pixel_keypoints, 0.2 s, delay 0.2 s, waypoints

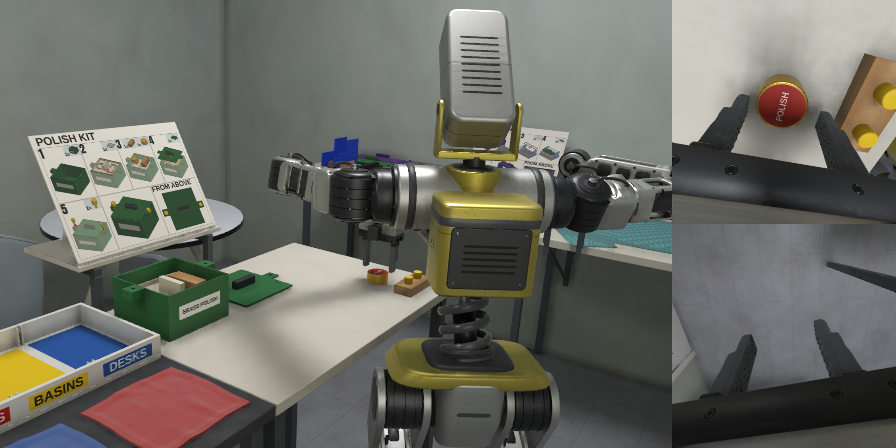R 527 65 1495, -5 96 27, -92 -15 37, 60. L 114 107 1697, -4 96 27, 83 19 -53, 69. Base. Camera 610, 4 -96 -27

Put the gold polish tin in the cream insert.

R730465500741544500705536500 L543506504555576503528564504 B500500500
